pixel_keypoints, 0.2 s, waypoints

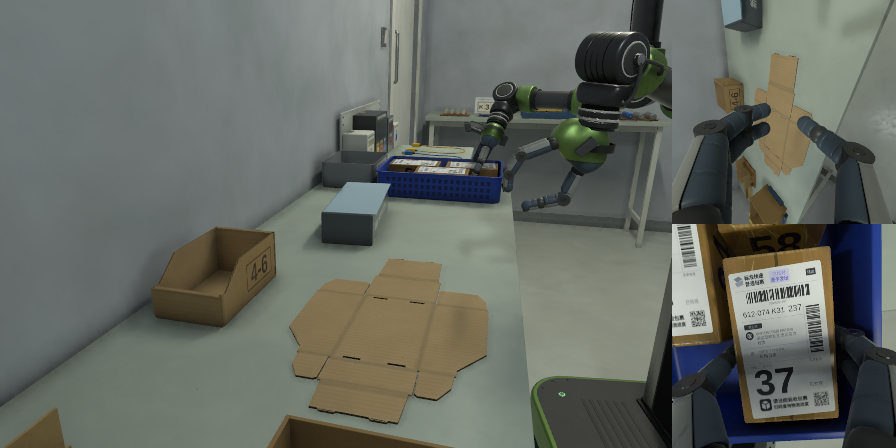R 417 -157 1542, -32 87 38, 29 -29 91, 88, tips 0 -52 145, 12 53 147, -12 54 147. L 301 -51 838, -68 63 38, 70 72 5, 29, tips 0 23 145, 12 -23 147, -12 -23 146. Base. Camera 374, -1 -95 -30

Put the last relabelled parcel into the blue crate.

R655352495637415493638404498t500494500i500505500m500505500 L744377500693471500671434500t500500500i500500500m500500500 B500500500
